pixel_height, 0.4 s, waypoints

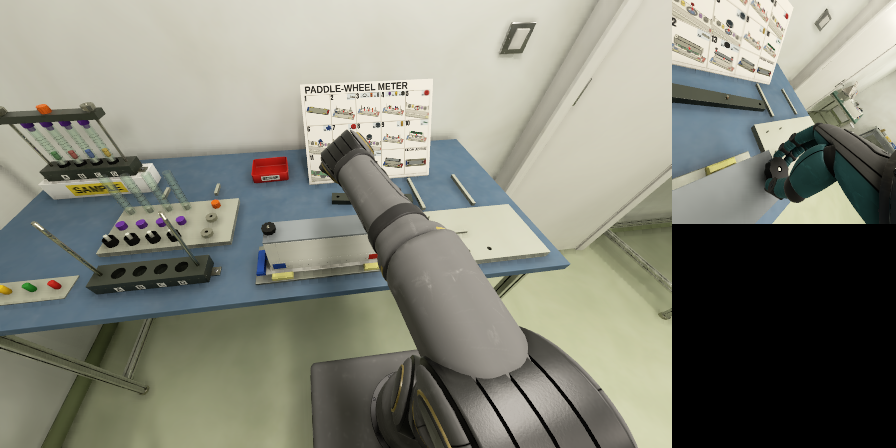R 98 390 387, 0 100 0, 83 0 55, 22, tips 11 22 105, 20 56 106, 5 56 105. Base. Head -7 47. Camera 529, 0 73 68, 100 0 0

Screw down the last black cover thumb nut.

R379214141500572499501t500499500i500502500m500501500 B500500500 E503500
